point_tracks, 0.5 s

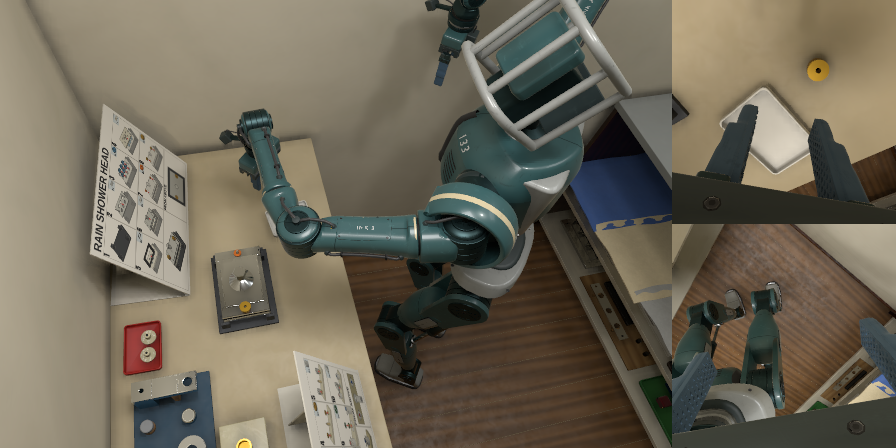R 280 -396 1253, -6 52 85, 46 -75 48, 110. L -191 -117 1301, -6 51 86, 51 -72 47, 40. Base. Camera 1195, 6 -52 -85
0: (459.7, 23.9, 1.150)
1: (437.3, 80.7, 1.222)
2: (455.5, 49.9, 1.284)
10: (258.2, 148.3, 1.199)
11: (268.2, 170.2, 1.316)
12: (254.9, 185.9, 1.287)
base: (0.000, 0.000, 0.000)

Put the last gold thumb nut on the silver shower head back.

0: (459.7, 23.9, 1.150)
1: (437.2, 80.7, 1.221)
2: (455.4, 49.9, 1.284)
10: (262.6, 155.5, 1.288)
11: (267.2, 173.7, 1.406)
12: (263.5, 191.3, 1.376)
